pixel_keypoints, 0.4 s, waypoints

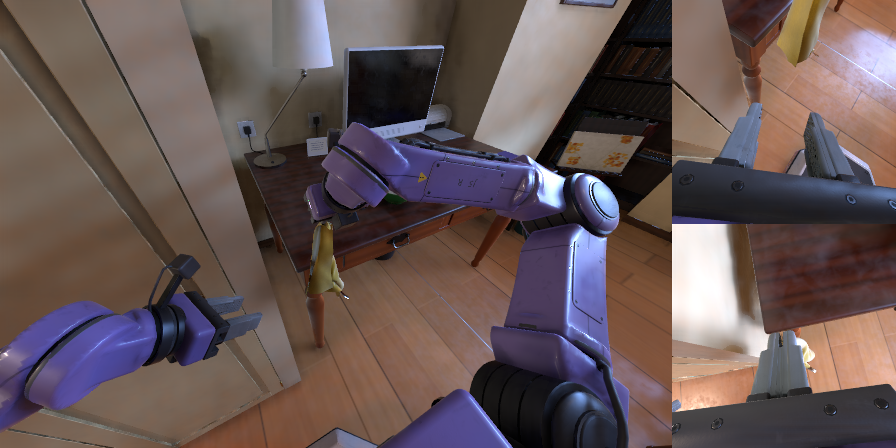R -22 -18 449, -25 22 94, 91 -27 31, 2. L -167 161 407, 43 17 89, 80 39 -46, 44. Camera 504, 0 -76 -65

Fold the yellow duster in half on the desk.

R529350427490416416496412422 L337654500
